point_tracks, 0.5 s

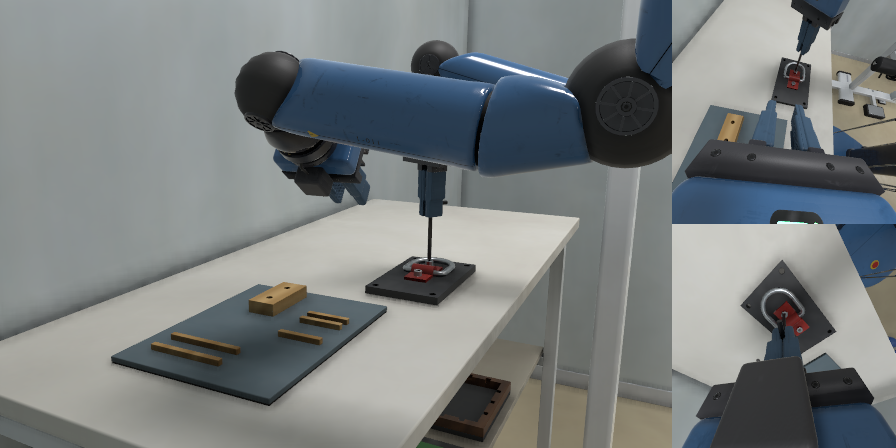R 153 -25 1017, 0 98 22, 50 19 -85, 5. L 17 -43 812, 35 39 85, 90 9 -42, 24. Camera 1159, 0 -98 -22
0: (432.3, 132.5, 0.991)
1: (425.1, 206.3, 1.028)
2: (434.9, 208.9, 1.007)
10: (312.5, 142.8, 0.710)
11: (364.2, 190.8, 0.803)
12: (333.0, 188.6, 0.821)

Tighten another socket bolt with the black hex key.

0: (431.5, 132.3, 0.990)
1: (423.1, 207.5, 1.016)
2: (435.5, 207.4, 1.017)
